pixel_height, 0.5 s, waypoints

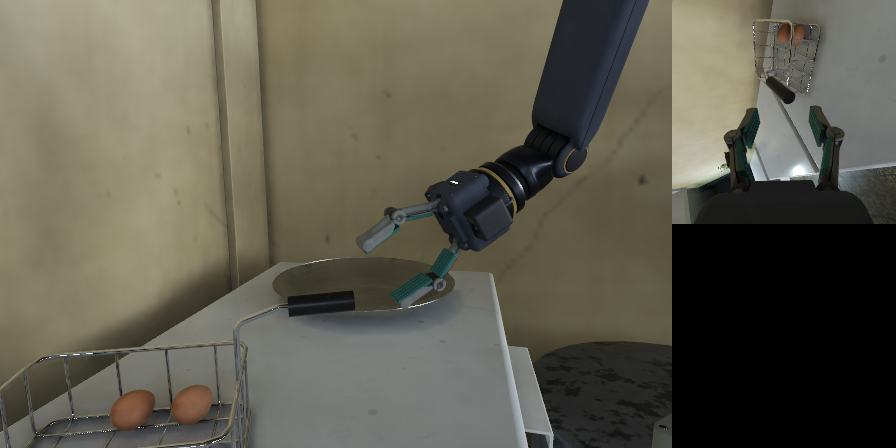R 50 124 441, -83 53 -17, 50 85 19, 64. Camera 326, 0 16 99, 100 3 0

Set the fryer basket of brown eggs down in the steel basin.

R387282185490505528500
